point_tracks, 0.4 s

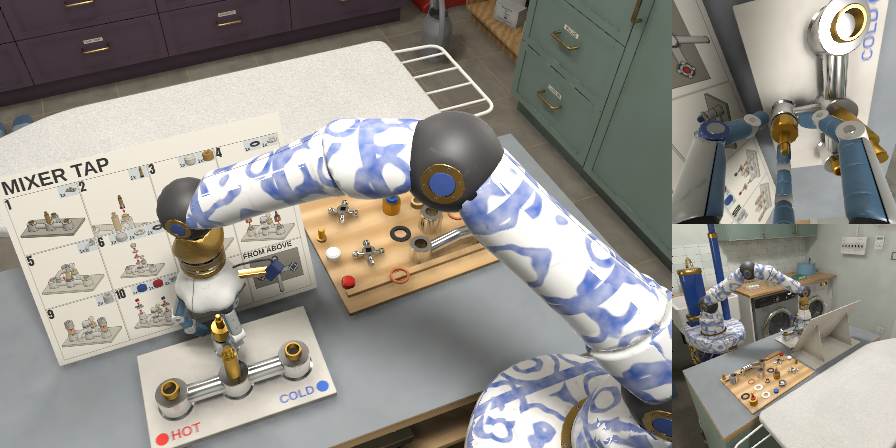R -170 152 935, 2 68 73, -36 69 -63, 40, tips 0 -28 147, 24 14 146, -25 14 146. Base. Camera 853, -3 -68 -73
0: (206.6, 275.2, 0.847)
1: (229.8, 309.4, 0.954)
2: (210.8, 341.2, 0.916)
3: (0.000, -0.028, 0.147)
4: (0.024, 0.014, 0.146)
5: (-0.025, 0.014, 0.146)
base: (0.000, 0.000, 0.000)

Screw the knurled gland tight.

0: (206.1, 275.0, 0.846)
1: (218.6, 308.6, 0.955)
2: (221.5, 342.1, 0.914)
